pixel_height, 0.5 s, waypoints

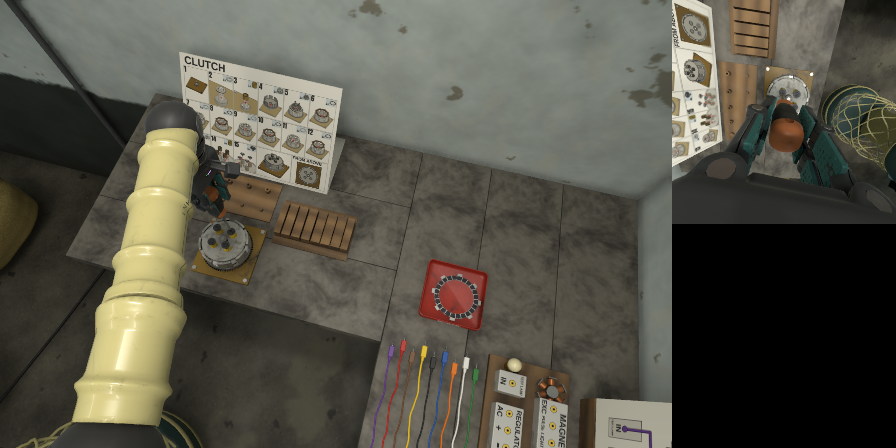R -260 800 412, 0 100 -3, -43 -3 -90, 31. Base. Camera 1071, 0 91 40, 100 0 0

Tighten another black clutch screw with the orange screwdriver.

R213198267499634499469 B500500500
